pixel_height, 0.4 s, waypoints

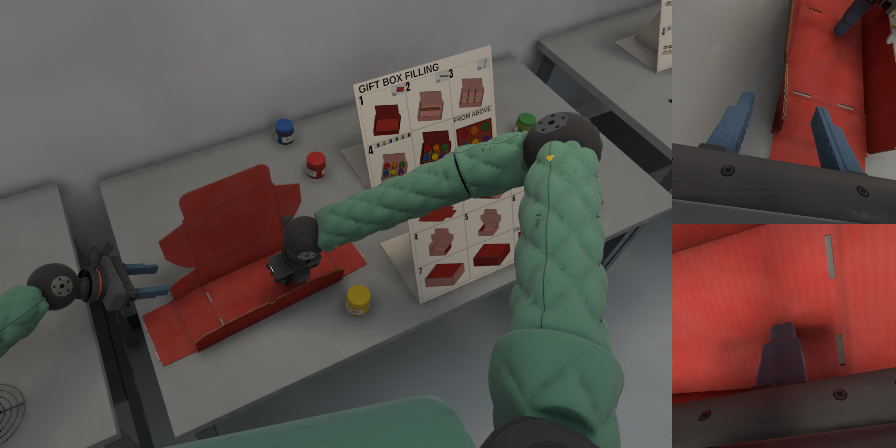R -80 1060 640, -22 97 11, 84 13 53, 0. L -352 980 585, 69 58 43, 56 -5 -83, 55. Base. Camera 1076, 3 80 61, 100 -4 0

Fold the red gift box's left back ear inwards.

R286284000499500500500 L152280094490489494484 B500500500
